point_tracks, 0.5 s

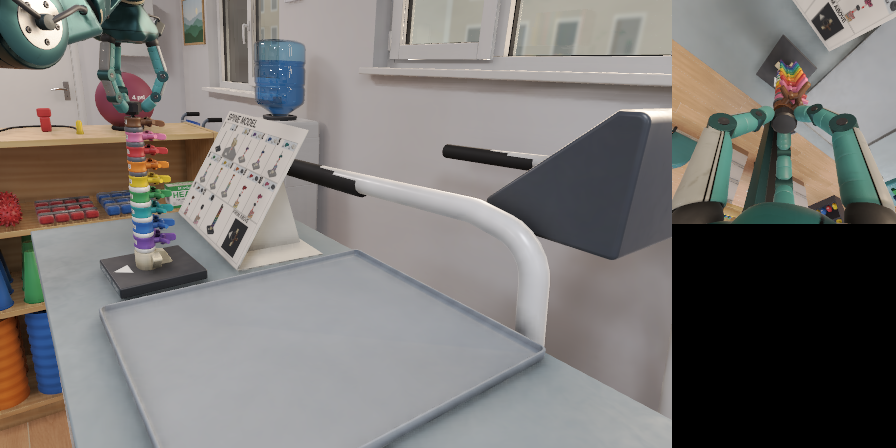R -336 -199 754, -4 95 31, 73 24 -63, 27, tips 0 -22 153, 20 11 153, -18 11 153. Base. Camera 1231, 4 -95 -31
0: (122.3, 21.6, 0.717)
1: (123.3, 100.1, 0.769)
2: (136.4, 102.2, 0.739)
3: (0.000, -0.022, 0.153)
4: (0.020, 0.011, 0.153)
5: (-0.018, 0.011, 0.153)
base: (0.000, 0.000, 0.000)

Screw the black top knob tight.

0: (122.1, 21.6, 0.717)
1: (128.6, 100.6, 0.767)
2: (131.2, 102.0, 0.740)
3: (0.000, -0.017, 0.151)
4: (0.015, 0.008, 0.151)
5: (-0.014, 0.008, 0.151)
